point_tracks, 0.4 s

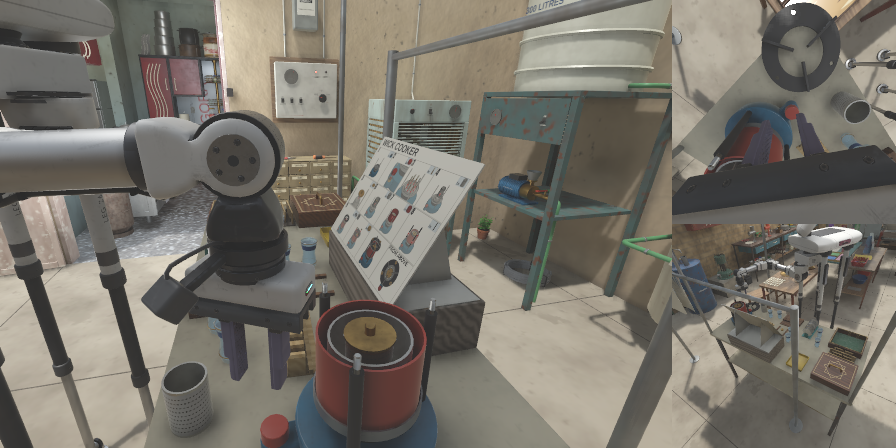R -81 152 351, -2 94 35, -97 -10 22, 35. Base. Camera 471, 2 -94 -35
0: (249.9, 265.6, 0.309)
1: (282.0, 373.6, 0.345)
2: (234.1, 363.2, 0.357)
base: (0.000, 0.000, 0.000)

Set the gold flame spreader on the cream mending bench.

0: (327.8, 209.3, 0.349)
1: (342.0, 318.4, 0.372)
2: (312.0, 297.1, 0.410)
